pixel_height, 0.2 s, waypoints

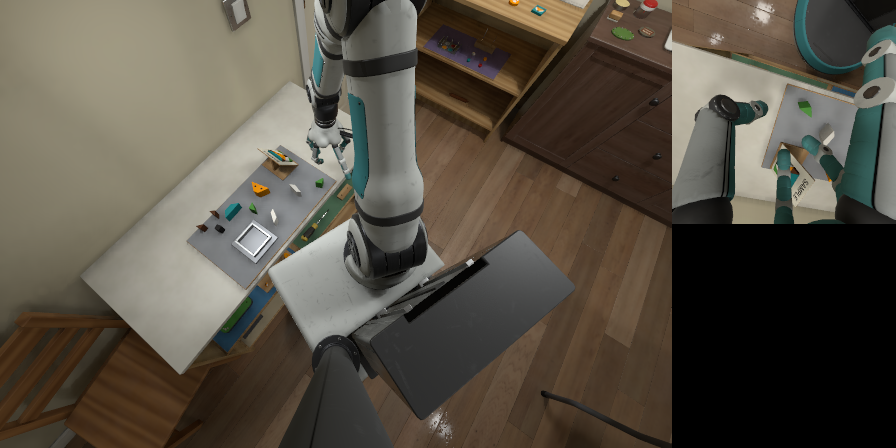R -28 742 538, 0 100 0, -96 0 -29, 55, tips 0 -44 147, 113 -37 129, 19 26 147, -19 26 147, -113 -37 129. Camera 896, 0 93 36, 100 0 0

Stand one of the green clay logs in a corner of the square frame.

R325154153500505500481t500511499i500500500m495493499r505493499l500500500
